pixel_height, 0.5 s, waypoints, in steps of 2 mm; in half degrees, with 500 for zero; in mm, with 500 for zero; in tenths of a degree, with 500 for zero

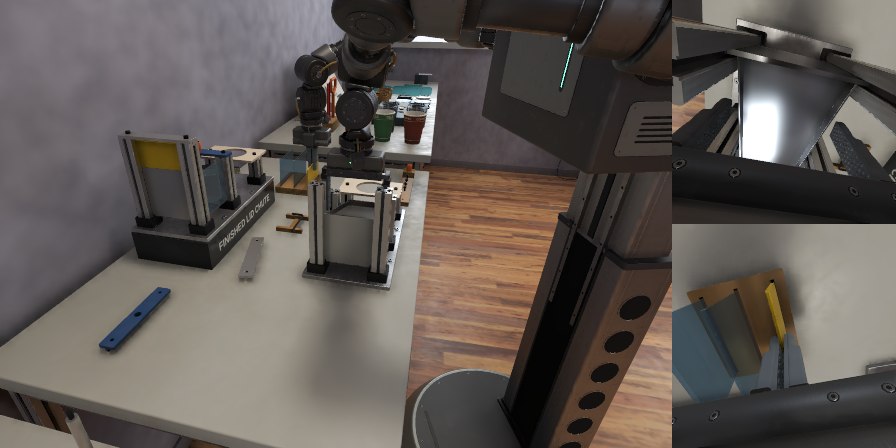R -72 427 1189, 0 100 0, 97 0 -24, 3. L 42 360 751, 1 100 1, -97 0 24, 110. Base. Camera 1301, 0 47 88, 100 -1 0

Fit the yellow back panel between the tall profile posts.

R316157464500471501497 L352167520
